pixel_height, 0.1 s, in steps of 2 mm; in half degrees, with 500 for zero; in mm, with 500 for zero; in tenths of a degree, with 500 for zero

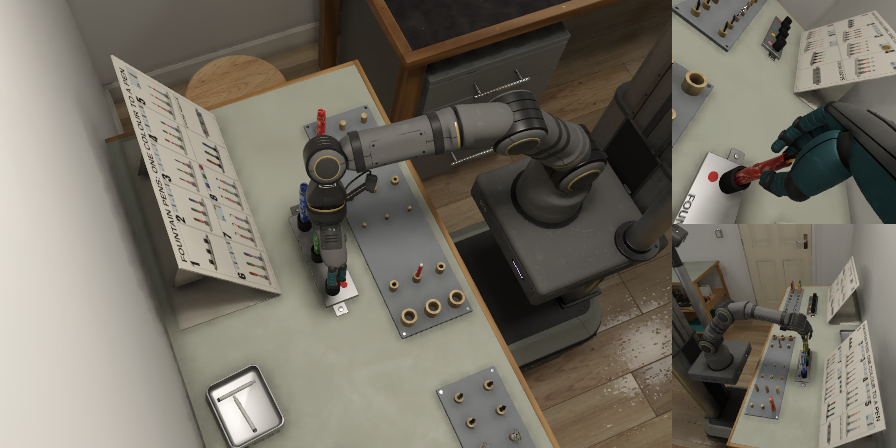R 36 1183 479, 0 100 0, 8 0 -100, 21, tips 12 23 104, 18 56 105, 3 57 105. Base. Camera 2148, 3 90 43, 100 -3 0

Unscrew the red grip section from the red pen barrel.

R334267482500552500501t500499500i500499500m500501500 B500500500
